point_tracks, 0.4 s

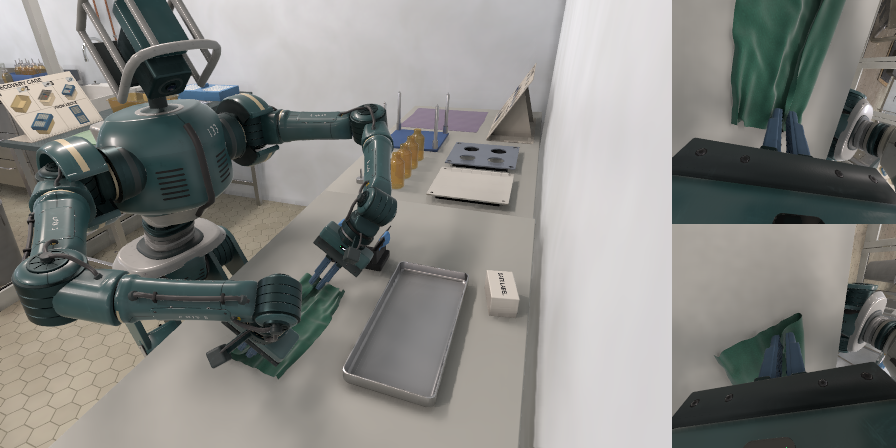R -151 212 746, -35 51 78, -78 -62 5, 7. L -38 120 909, -56 73 39, -78 -62 5, 8. Base. Camera 1440, -5 -88 -48
0: (262.9, 323.0, 0.652)
1: (253.5, 351.1, 0.745)
2: (241.2, 341.1, 0.746)
10: (349.7, 238.9, 0.863)
11: (311.9, 275.7, 0.910)
12: (322.2, 284.1, 0.909)
base: (0.000, 0.000, 0.000)

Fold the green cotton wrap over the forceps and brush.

0: (265.8, 323.5, 0.649)
1: (258.8, 353.8, 0.741)
2: (244.3, 342.4, 0.743)
10: (351.6, 238.2, 0.859)
11: (314.7, 276.3, 0.907)
12: (326.6, 285.3, 0.905)
